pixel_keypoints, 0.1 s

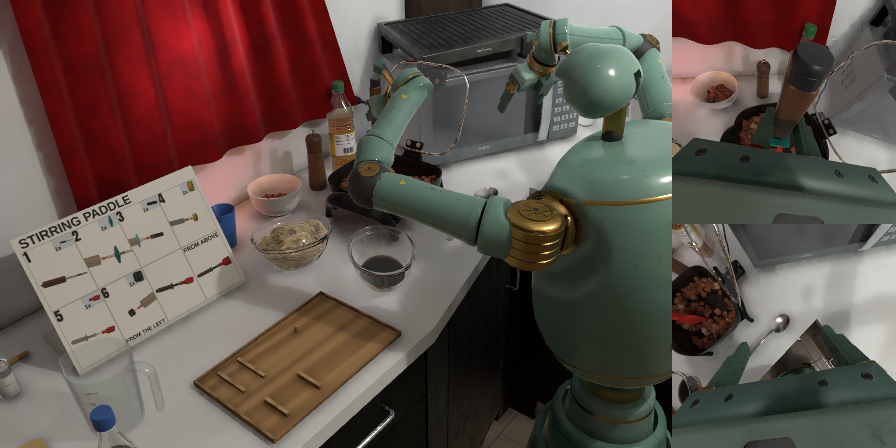R 453 -298 1620, -14 53 84, 91 -26 32, 98. L 100 -272 1635, -31 10 94, 90 -28 33, 26. Base. Camera 1801, -8 -86 -51

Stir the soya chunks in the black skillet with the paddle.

R702265500 L547319495535337494528339500 B500500500
